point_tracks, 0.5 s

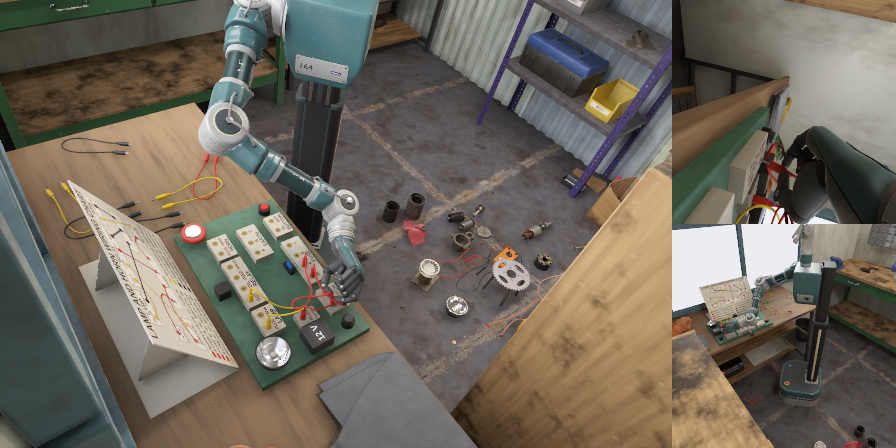R -12 171 1111, -56 80 -23, 80 45 -38, 0, tips 17 36 106, 19 56 108, 7 45 62, -10 43 55, -22 42 50. Base. Camera 1791, 14 -66 -74
0: (359.2, 255.7, 1.138)
1: (326.3, 297.0, 1.115)
2: (333.4, 301.6, 1.107)
3: (0.017, 0.036, 0.106)
4: (0.019, 0.056, 0.108)
5: (0.007, 0.045, 0.062)
6: (-0.010, 0.043, 0.055)
7: (-0.022, 0.042, 0.050)
base: (0.000, 0.000, 0.000)

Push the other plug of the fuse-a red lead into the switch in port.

0: (359.2, 256.6, 1.141)
1: (326.4, 297.9, 1.118)
2: (333.5, 302.5, 1.110)
3: (0.018, 0.046, 0.100)
4: (0.021, 0.046, 0.102)
5: (0.006, 0.045, 0.062)
6: (-0.010, 0.043, 0.056)
